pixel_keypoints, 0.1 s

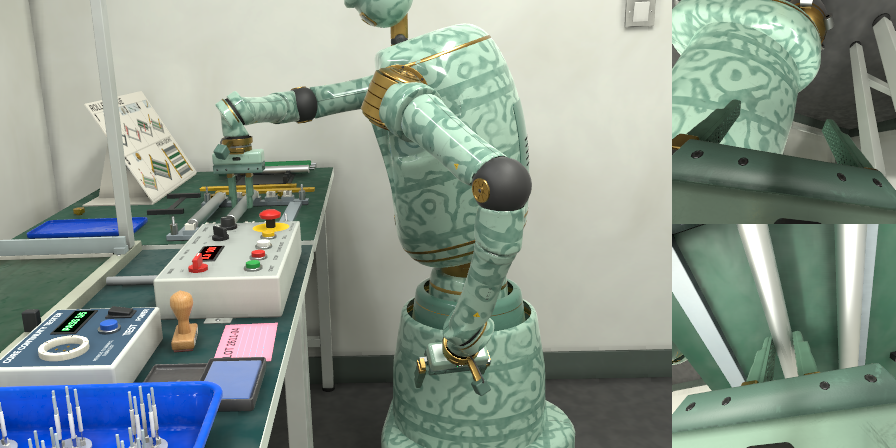R -216 -48 1658, 5 97 25, -100 3 8, 24. L 226 311 1460, -6 59 80, -99 9 -13, 110. Base. Camera 1165, -4 -97 -25

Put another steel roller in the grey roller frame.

R402393501413470501399471501 L621687500 B500500500
